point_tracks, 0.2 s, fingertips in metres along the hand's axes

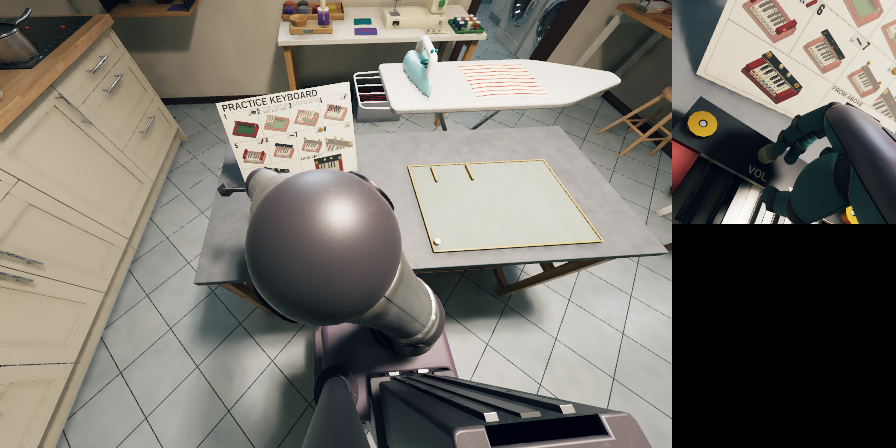R -168 -68 695, -1 51 86, -5 -86 51, 30, tips 15 24 124, 24 70 125, 6 69 126, -10 40 66, -21 39 60. Base. Head -4 60. Camera 666, 0 -50 -87
0: (271.9, 174.1, 0.592)
1: (280.3, 207.9, 0.682)
2: (281.5, 194.7, 0.708)
3 thumb: (0.015, 0.024, 0.124)
4 index: (0.024, 0.070, 0.125)
5 middle: (0.006, 0.069, 0.126)
6 ring: (-0.010, 0.040, 0.066)
7 little: (-0.021, 0.039, 0.060)
base: (0.000, 0.000, 0.000)
head: (-0.077, 1.048)

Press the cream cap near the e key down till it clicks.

0: (272.7, 176.7, 0.600)
1: (280.9, 209.8, 0.690)
2: (282.1, 196.6, 0.716)
3 thumb: (0.015, 0.023, 0.124)
4 index: (0.024, 0.070, 0.126)
7 little: (-0.021, 0.039, 0.059)
